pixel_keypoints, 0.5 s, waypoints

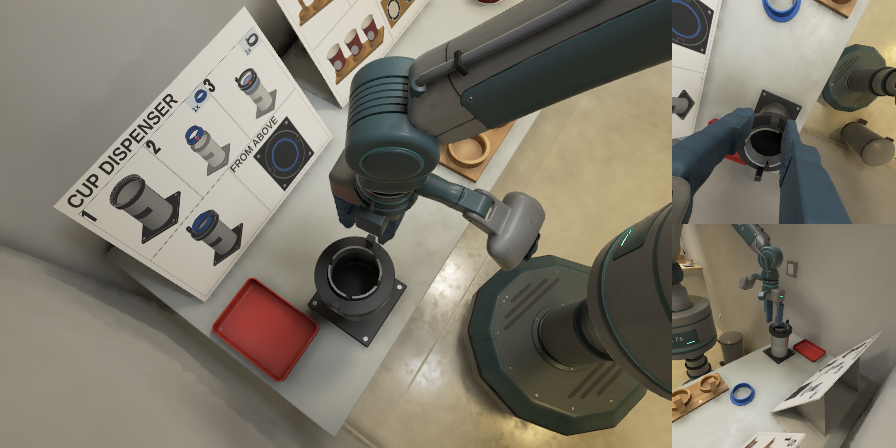R 63 8 563, 7 36 93, 88 42 -22, 38. Base. Camera 755, -7 -35 -93

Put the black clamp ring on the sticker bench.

R544470583 B500500500
